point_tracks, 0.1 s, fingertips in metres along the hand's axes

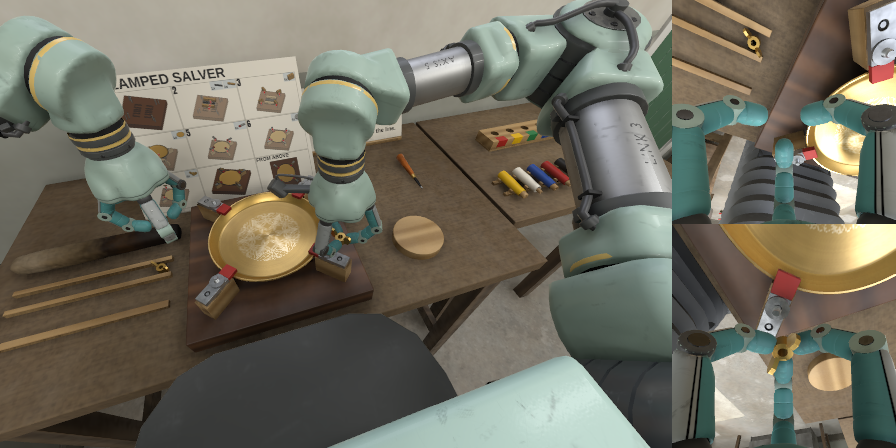R 10 29 466, 3 66 75, 56 -63 54, 13, tips 0 -16 132, 13 7 132, -11 6 131. L -286 6 457, 0 68 73, 31 -69 65, 34, tips 0 25 133, 21 -12 133, -22 -12 133. Base. Head -17 49. Camera 1289, 0 -66 -75
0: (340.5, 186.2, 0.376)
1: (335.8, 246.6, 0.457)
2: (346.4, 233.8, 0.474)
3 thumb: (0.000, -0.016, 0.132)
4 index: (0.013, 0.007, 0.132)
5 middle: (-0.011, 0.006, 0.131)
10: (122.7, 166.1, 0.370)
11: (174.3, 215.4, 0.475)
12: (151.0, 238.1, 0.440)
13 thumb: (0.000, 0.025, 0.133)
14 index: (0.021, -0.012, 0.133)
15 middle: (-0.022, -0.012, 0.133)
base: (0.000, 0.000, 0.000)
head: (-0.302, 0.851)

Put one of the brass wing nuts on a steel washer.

0: (330.7, 191.8, 0.378)
1: (329.7, 248.8, 0.462)
2: (336.0, 240.6, 0.473)
3 thumb: (0.000, -0.012, 0.129)
4 index: (0.009, 0.003, 0.129)
5 middle: (-0.010, 0.005, 0.130)
10: (100.3, 190.7, 0.401)
11: (154.4, 230.2, 0.508)
12: (130.8, 252.7, 0.474)
14 index: (0.021, -0.012, 0.132)
15 middle: (-0.023, -0.013, 0.133)
head: (-0.300, 0.851)
